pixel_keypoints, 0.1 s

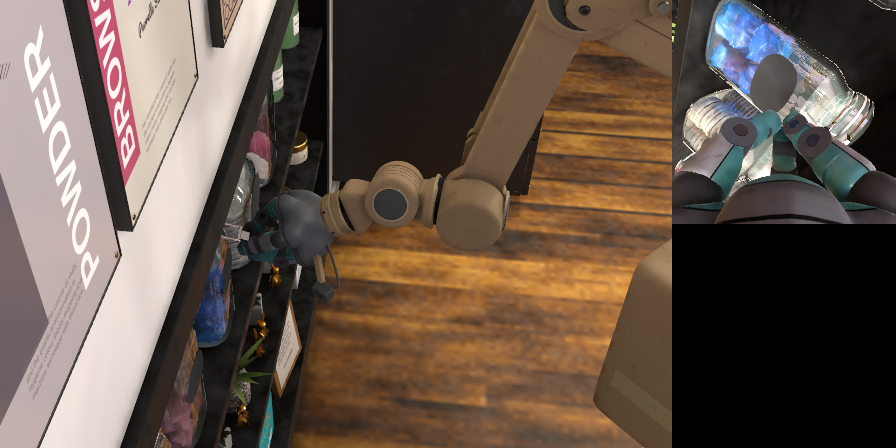R -114 27 1223, -88 31 36, -47 -67 -57, 5, tips 0 -15 120, 9 5 120, -12 7 121. Camera 849, 1 -74 -67

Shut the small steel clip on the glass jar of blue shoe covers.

R496478492425528492414506490i503501501m501499499
